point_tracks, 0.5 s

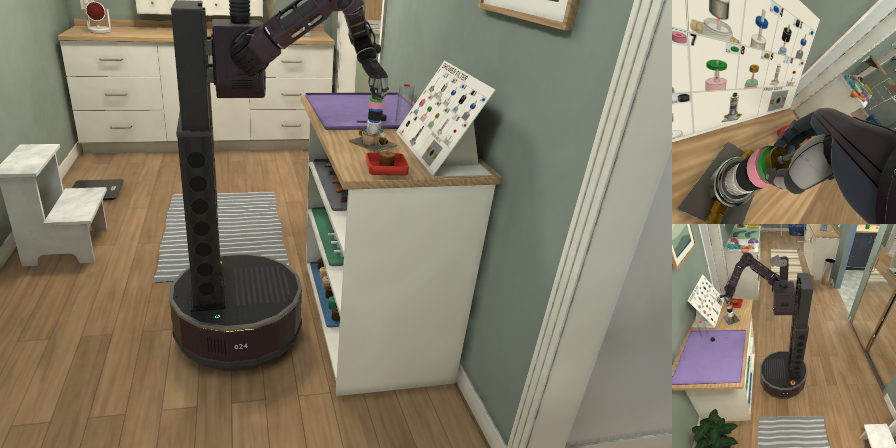R 138 -431 1764, -4 89 46, 59 40 -70, 23, tips 13 22 104, 20 56 105, 5 58 105, -8 37 47, -18 35 43. Base. Camera 1463, 5 -88 -46
0: (379.2, 56.8, 1.709)
1: (372.1, 92.4, 1.779)
2: (380.4, 95.3, 1.749)
3: (0.013, 0.022, 0.104)
4: (0.020, 0.056, 0.105)
5: (0.005, 0.058, 0.105)
6: (-0.008, 0.037, 0.047)
7: (-0.018, 0.035, 0.043)
base: (0.000, 0.000, 0.000)

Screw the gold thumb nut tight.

0: (379.3, 56.9, 1.709)
1: (368.1, 92.8, 1.773)
2: (384.3, 95.1, 1.756)
3: (0.013, 0.013, 0.105)
4: (0.020, 0.064, 0.105)
5: (0.005, 0.066, 0.105)
6: (-0.008, 0.036, 0.049)
7: (-0.018, 0.034, 0.044)
